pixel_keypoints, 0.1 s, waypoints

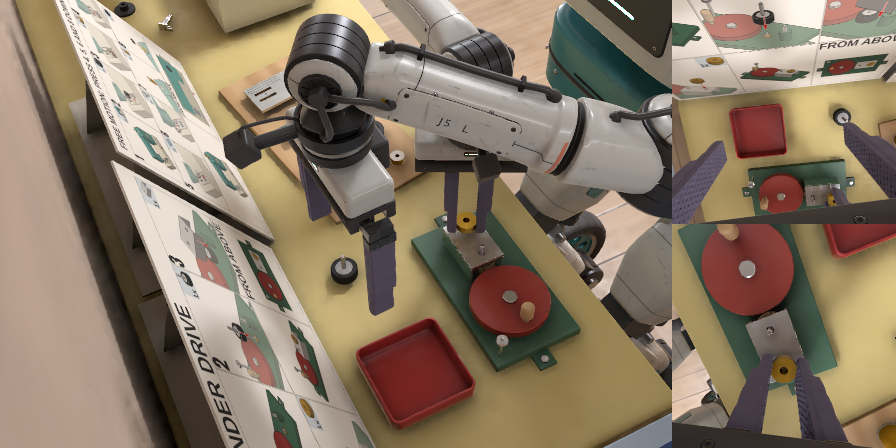R 168 -5 1092, 8 61 78, -99 -1 11, 25. L 13 30 882, 8 61 79, -45 -68 58, 128. Base. Camera 931, -8 -61 -79

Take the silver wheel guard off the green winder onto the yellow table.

R633394497637489498621490495 L503428500 B499500500
